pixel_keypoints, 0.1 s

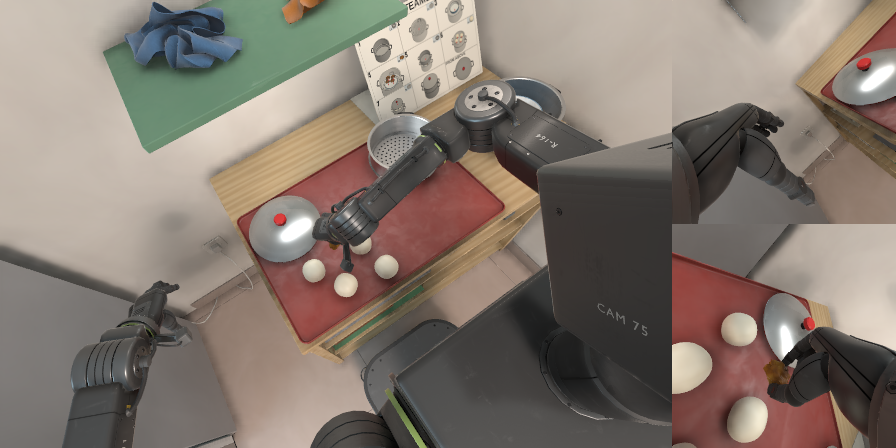R -2 41 763, 32 28 90, -91 -17 38, 13, tips 13 22 104, 12 58 105, 6 37 58, -8 34 51, -18 34 46. L -311 171 621, 9 37 92, 42 83 -38, 81, tips 13 10 103, 18 -89 104, 3 -90 105, -11 -90 102, -24 -88 86. Base. Camera 793, -13 -45 -89

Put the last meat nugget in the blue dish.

R508466513527493512519491506t500505499i501497500m500500500r500500500l500500500 L302614499349664500337593499 B500500500
